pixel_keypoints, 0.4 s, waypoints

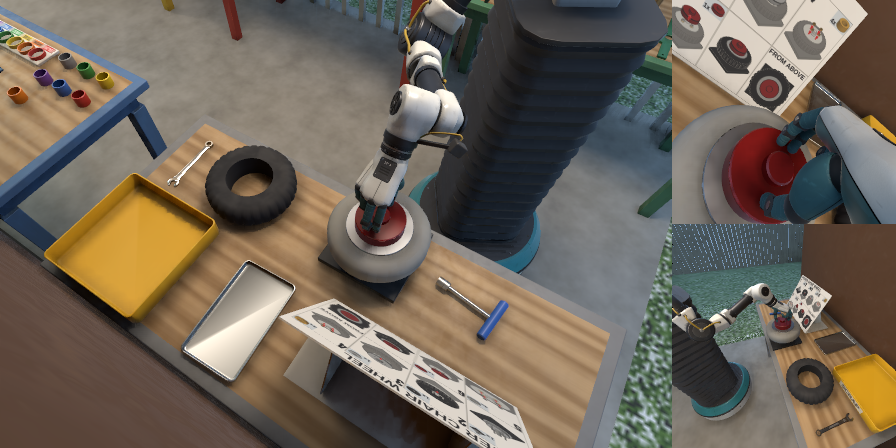R 95 -22 860, 1 51 86, -54 73 -43, 54, tips 15 13 124, 24 82 125, 6 82 125, -10 40 66, -22 39 59. Base. Camera 887, -1 -51 -86

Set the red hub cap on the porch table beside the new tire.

R550430499552466498537500501t500503500i500496500m500496500r500500500l500500501 B500500500
